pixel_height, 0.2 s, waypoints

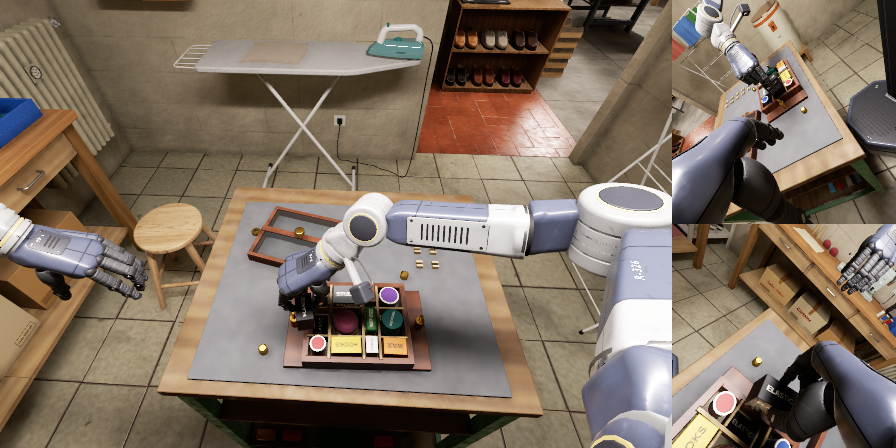R -61 561 300, 0 100 -1, -99 0 -13, 16, tips 15 26 124, 15 68 125, 6 45 62, -10 42 56, -22 41 51. L -396 486 283, 0 100 0, -100 0 -6, 96, tips 15 12 123, 21 -106 124, 4 -106 125, -13 -107 122, -28 -104 102. Base. Camera 697, 0 74 67, 100 0 0

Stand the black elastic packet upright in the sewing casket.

R314305116501516500485t501512497i501488497m500500500r500499500l501499501 L100292211500499500500 B501500500
